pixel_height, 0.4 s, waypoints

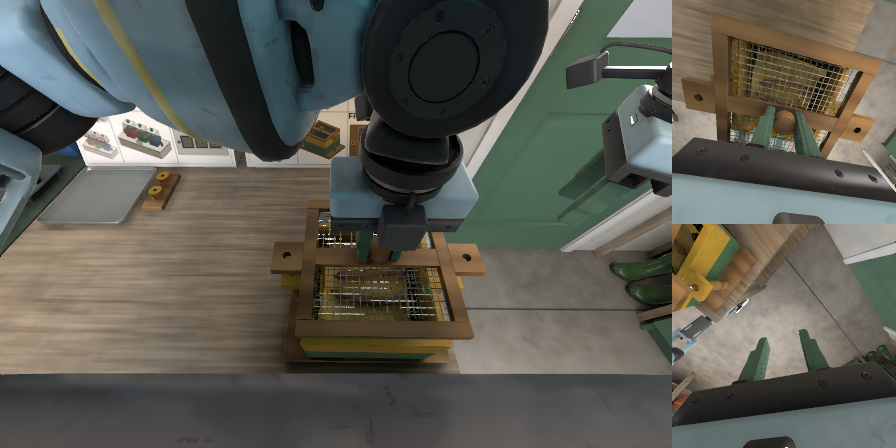R 310 235 206, 0 100 0, 52 0 86, 42. L 51 249 142, -1 100 0, 100 1 -1, 27. Base. Head 0 54. Camera 447, 0 81 59, 100 0 0

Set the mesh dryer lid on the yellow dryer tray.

L376251194500500500473 B500500500
